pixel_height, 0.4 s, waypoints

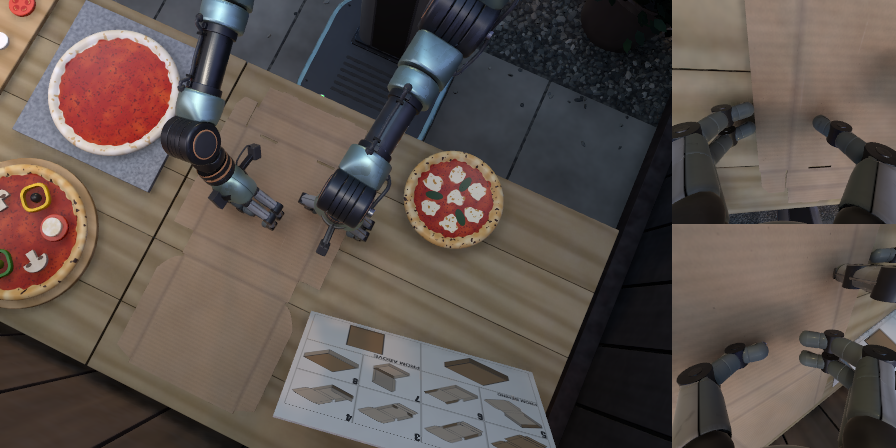R -141 1064 183, 38 84 -38, 77 -52 -37, 30, tips 0 -24 130, 12 23 130, -12 23 130. L -7 1072 183, -8 100 4, -90 -9 44, 61, tips 0 40 139, 12 -39 140, -12 -39 140. Base. Camera 1086, 0 99 16, 100 0 0

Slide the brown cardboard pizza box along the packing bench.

R263216016500500498504t500496502i500500500m500500500 L330217013500500500500t500500500i500500500m500499500 B500500500
